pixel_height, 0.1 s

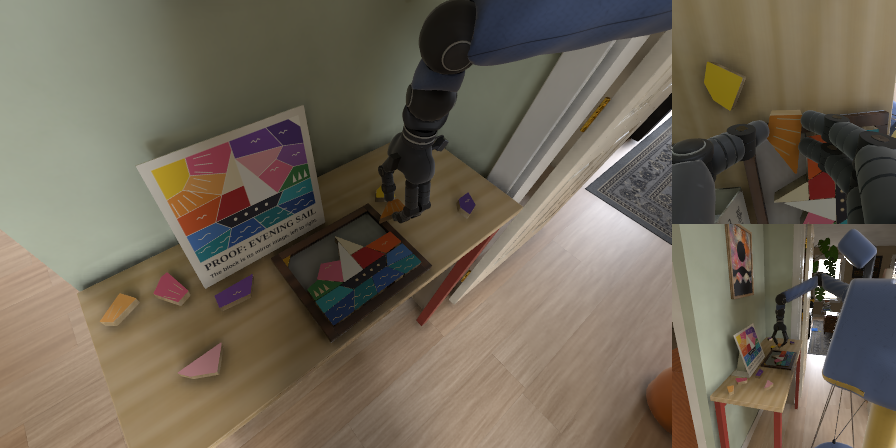R 173 551 484, 0 100 0, 46 0 -89, 31, tips 0 -27 177, 15 26 178, -15 27 178. Base. Camera 629, 5 80 60, 100 -7 0

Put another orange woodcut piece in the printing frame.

R383211072499493500485t500506498i500495499m500497499 B500500500
